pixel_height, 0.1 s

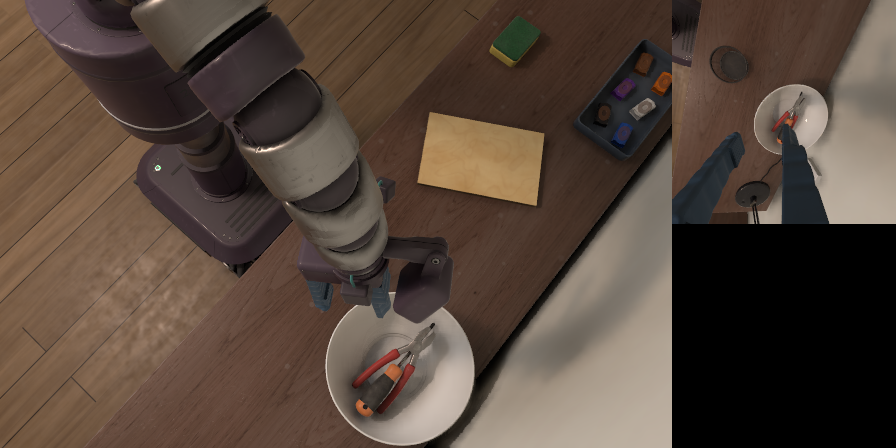R 65 777 96, 20 96 -19, 96 -22 -15, 67. Camera 1036, 1 96 27, 100 -1 0

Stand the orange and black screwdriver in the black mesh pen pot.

R379325239501518495495
